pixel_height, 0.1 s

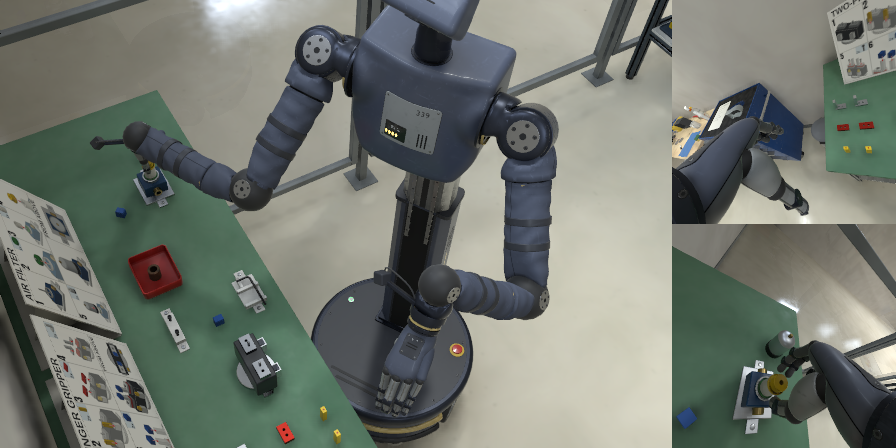R -451 1548 1349, 1 100 -2, -13 2 99, 38, tips 15 20 124, 24 73 125, 6 73 125, -10 41 64, -22 40 58. L 142 1354 652, 0 100 0, 48 0 88, 96, tips 15 12 123, 21 -106 124, 4 -106 125, -13 -107 122, -28 -104 102. Base. Camera 1658, 2 80 60, 100 -2 0

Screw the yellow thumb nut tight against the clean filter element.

R147160111501445502500t500500500i500500500m500500500r500500501l500500500 L395378305 B500500500
